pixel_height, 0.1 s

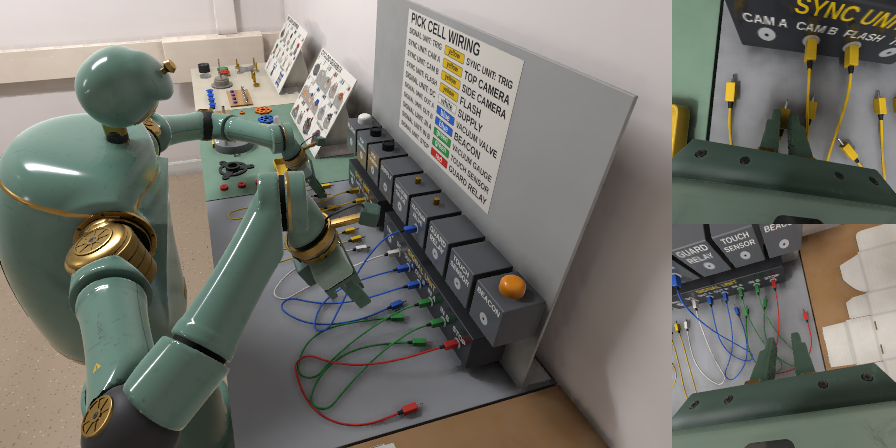R 33 485 496, 48 87 14, 29 0 -96, 22. L -46 704 1139, 50 86 8, 16 0 -99, 12. Camera 742, 0 58 81, 100 0 0

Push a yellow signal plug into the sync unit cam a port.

R357291257 L328183051500491501488
